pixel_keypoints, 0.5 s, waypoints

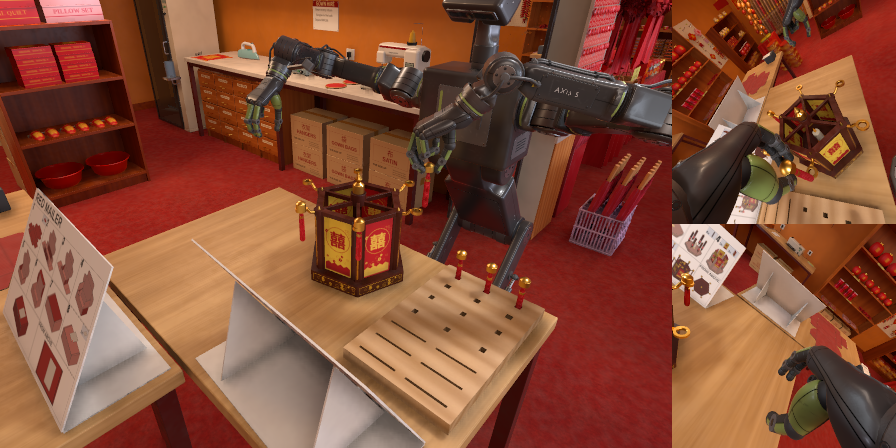R -192 -263 1176, 0 87 48, -69 35 -63, 53, tips 15 13 124, 24 80 125, 6 81 125, -10 41 66, -22 39 60. L 195 -121 879, -1 86 51, 97 13 -19, 15, tips 15 -31 124, 24 -61 126, 6 -60 125, -10 -41 56, -22 -41 51. Base. Camera 626, 0 -87 -50

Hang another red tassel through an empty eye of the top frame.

R427292500442354502419363498t500500500i500500500m500500500r500500500l501500499 L592330510589415511579413508t502479493i498512496m499510496r500498500l501501500 B500500500
